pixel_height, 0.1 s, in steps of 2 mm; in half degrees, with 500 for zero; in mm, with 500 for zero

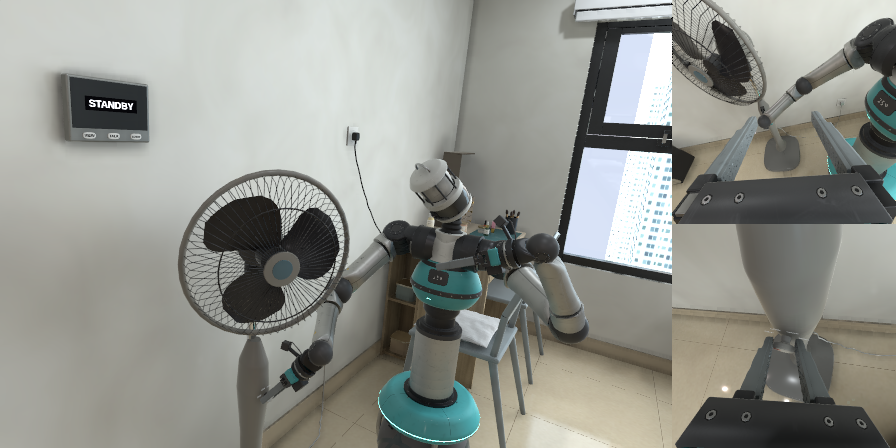R -142 791 1131, -63 76 15, 46 21 86, 31. L 312 322 1057, -77 39 51, 59 12 80, 80. Camera 1310, 2 22 98, 100 -7 0

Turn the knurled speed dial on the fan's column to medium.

R268396260484506510491 L447264494
